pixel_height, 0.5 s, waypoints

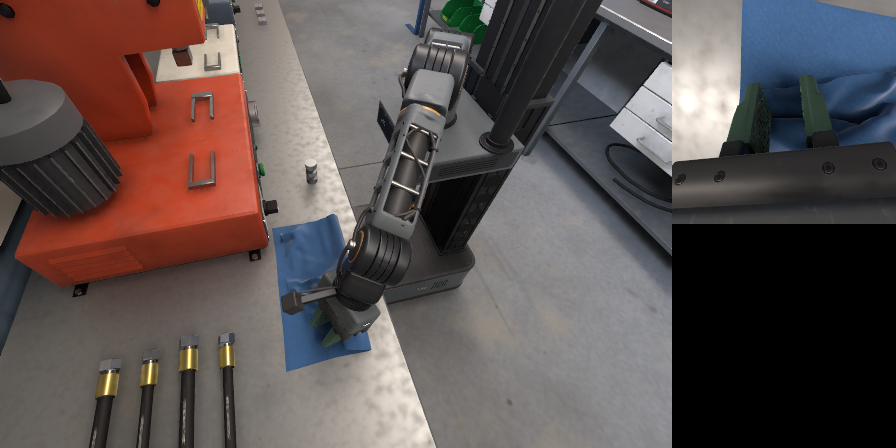R -10 550 184, -39 89 -25, -53 0 85, 28. Camera 578, 1 80 60, 100 -1 0

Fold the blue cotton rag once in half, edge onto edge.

R326329021
